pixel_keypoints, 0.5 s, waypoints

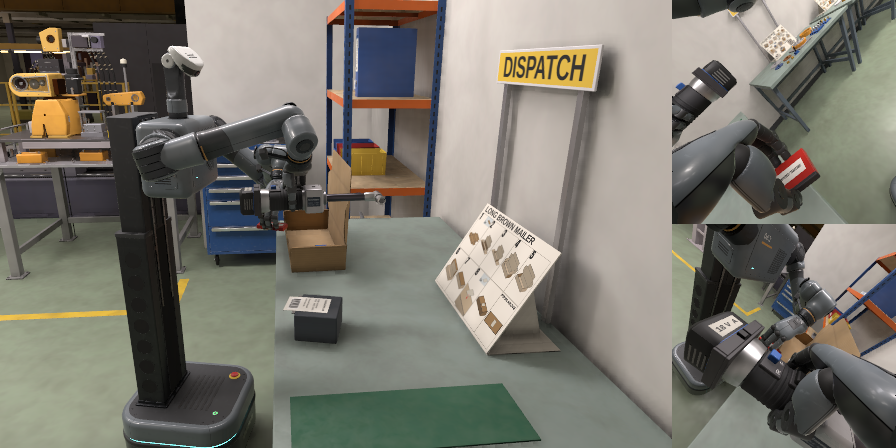R -120 -57 1295, -1 95 32, -16 -32 94, 43, tips 17 20 123, 27 79 124, 6 80 125, -16 88 121. L -210 -5 1525, -1 95 31, 23 -30 93, 40, tips 17 -15 124, 26 -72 125, 6 -72 125, -15 -72 120. Base. Camera 1522, 1 -95 -31

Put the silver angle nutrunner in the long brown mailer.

R453398498455468504453460493t502530491i499483497m500489498r500495500 L431441500436493496430499504t501482497i500509498m500505499r500502499 B459497602
